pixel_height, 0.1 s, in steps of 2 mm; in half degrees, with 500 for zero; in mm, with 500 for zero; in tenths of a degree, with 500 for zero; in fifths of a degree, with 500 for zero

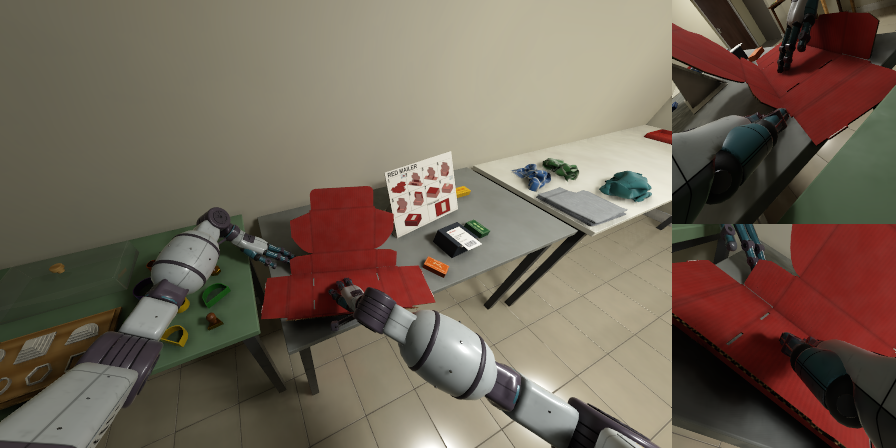R 50 738 355, 1 100 -6, -21 6 98, 35, tips 72 128 92, 37 177 120, 6 190 126. L -306 735 568, 0 100 1, -100 0 -7, 35, tips 72 -128 91, 37 -177 119, 6 -190 126. Base. Head 0 42. Camera 1516, 0 67 74, 100 0 0

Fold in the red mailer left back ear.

R350317384492501499485t500500500i500501500m500487513 L264264389500500500499t500500500i500500500m500500500 B500500500
